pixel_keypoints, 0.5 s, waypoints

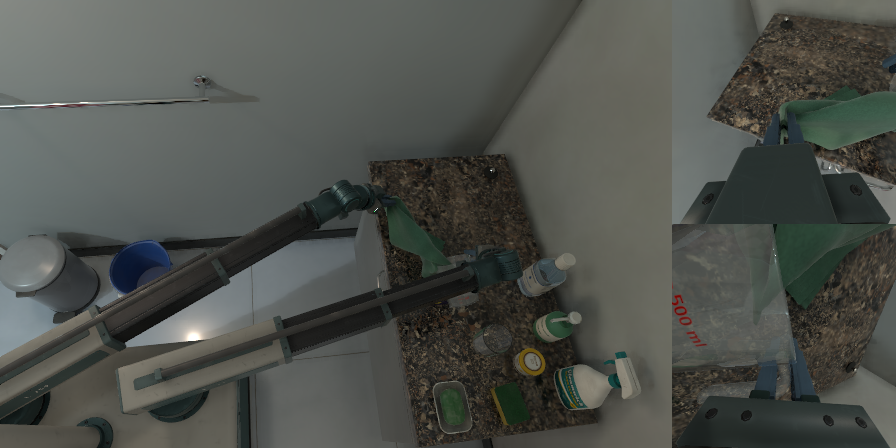R 394 95 1265, -8 -2 100, -3 -100 -2, 12. L 162 -70 1271, 58 0 81, 50 79 -35, 9. Camera 2075, 7 -44 -90

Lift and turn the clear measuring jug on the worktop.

R650554499625557495625547496 L531461502553467504549459502
